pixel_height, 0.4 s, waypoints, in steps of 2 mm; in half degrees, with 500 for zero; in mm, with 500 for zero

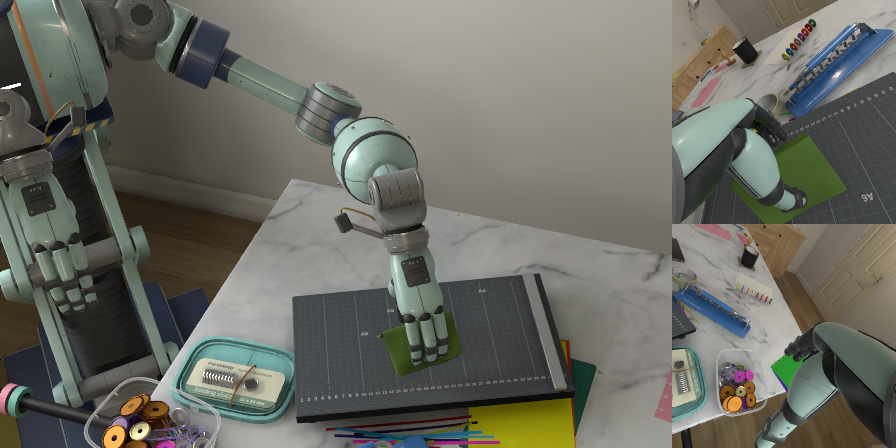R -406 844 854, 0 100 0, 39 0 -92, 96, tips 15 -12 123, 21 106 124, 4 106 125, -13 107 122. L 30 1054 889, 0 100 1, -25 -1 97, 68, tips 15 -5 124, 21 -88 125, 4 -88 125, -12 -89 122. Camera 1891, -5 68 73, 100 8 0

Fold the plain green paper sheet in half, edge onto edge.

R075269524 L411331424500500500492t500496500i500503500m500502501r500503500
